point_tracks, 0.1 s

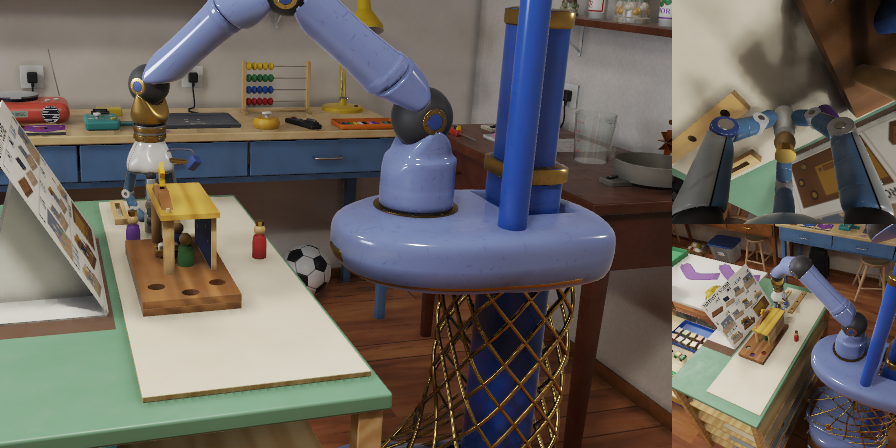R -352 -15 1606, -5 95 30, -73 17 -66, 20, tips 0 -18 145, 16 9 145, -16 9 145. Base. Camera 521, 4 -96 -29
0: (149.3, 153.8, 1.571)
1: (159.6, 213.7, 1.619)
2: (141.2, 217.1, 1.593)
3: (0.000, -0.018, 0.145)
4: (0.016, 0.009, 0.145)
5: (-0.016, 0.009, 0.145)
base: (0.000, 0.000, 0.000)

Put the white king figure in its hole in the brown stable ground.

0: (149.2, 132.5, 1.557)
1: (156.2, 194.1, 1.601)
2: (144.4, 196.0, 1.584)
3: (0.000, -0.004, 0.139)
4: (-0.002, -0.001, 0.135)
5: (0.001, -0.001, 0.135)
